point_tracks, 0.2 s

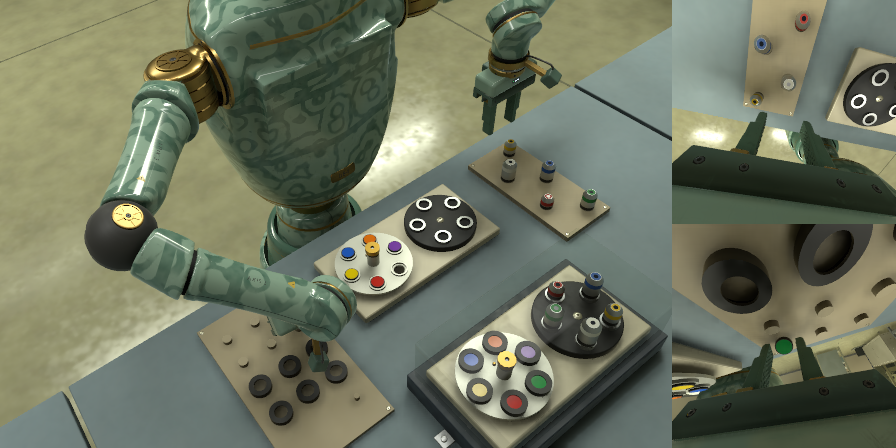R -86 144 1075, -33 12 94, -86 37 -35, 33. L 312 -197 1193, 8 66 74, -81 48 -34, 47. Camera 1764, -8 -67 -74
0: (305.3, 306.7, 0.962)
1: (298.7, 299.9, 1.084)
2: (271.5, 312.8, 1.065)
10: (506.0, 66.8, 1.104)
11: (485.4, 127.6, 1.182)
12: (510.7, 112.7, 1.205)

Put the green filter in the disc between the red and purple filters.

0: (304.4, 306.8, 0.964)
1: (297.8, 300.0, 1.086)
2: (270.7, 312.9, 1.067)
